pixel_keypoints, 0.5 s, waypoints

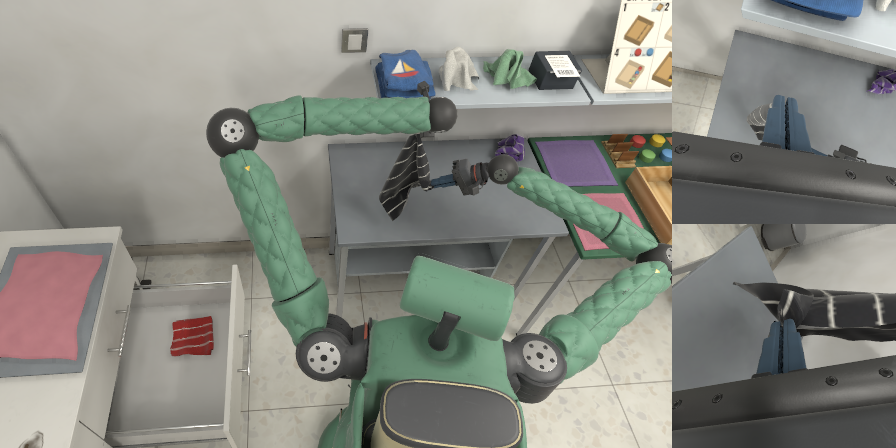R 316 -129 1564, -84 15 52, -49 -62 -61, 2. L 237 -285 1422, -8 -8 99, 100 -4 8, 2. Base. Camera 2120, 3 -61 -79

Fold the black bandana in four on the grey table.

R635426500600445504595430495 L592343500583351500579351500 B500500500
